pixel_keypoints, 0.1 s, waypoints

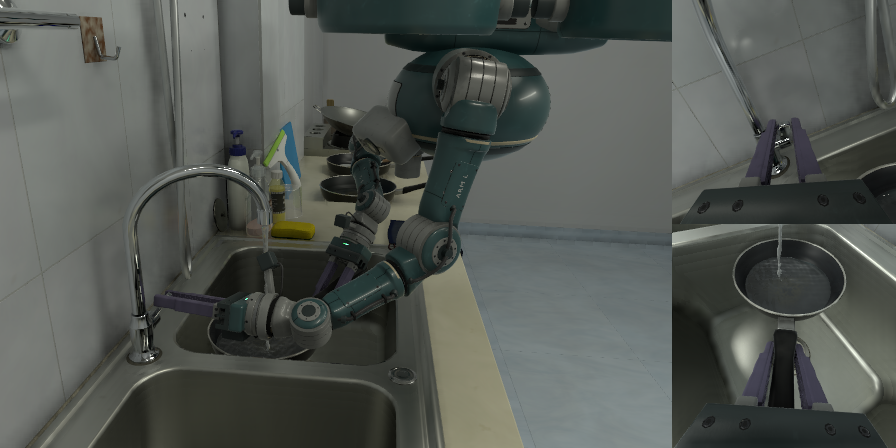R -28 159 1027, -46 85 -26, -77 -23 59, 28. L -258 115 803, -97 -13 20, 21 -7 98, 21. Camera 1318, 2 -94 -34

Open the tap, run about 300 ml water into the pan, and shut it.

R513540500489621507481615491 L406630500336609488330613513
